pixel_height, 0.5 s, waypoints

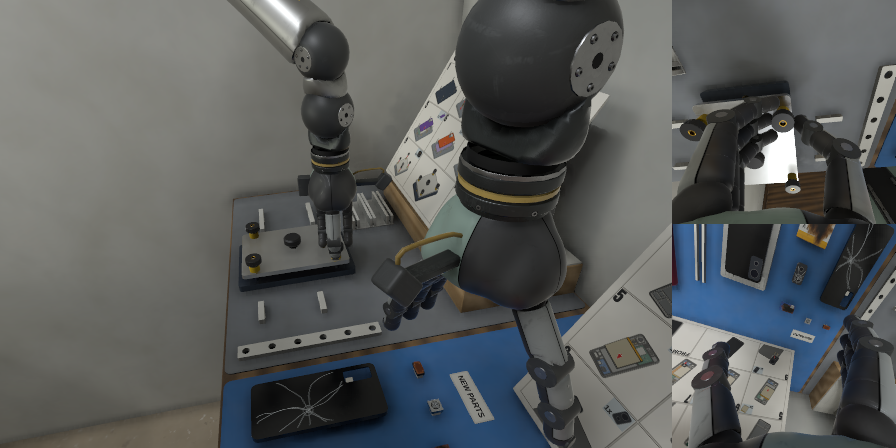R 100 271 224, 0 100 0, -57 0 82, 126, tips 0 -75 145, 23 74 147, 0 74 147, -23 74 147. L -21 398 577, 0 100 0, -1 0 -100, 22, tips 0 20 145, 23 -14 145, 0 -20 147, -23 -14 145. Base. Camera 464, -3 53 85, 100 5 0

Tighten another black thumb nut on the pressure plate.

R471353193500500500500t500500500i500500500m500500500r500500500 L335243067500436500506t500504500i500496500m500496500r500496500 B500500500
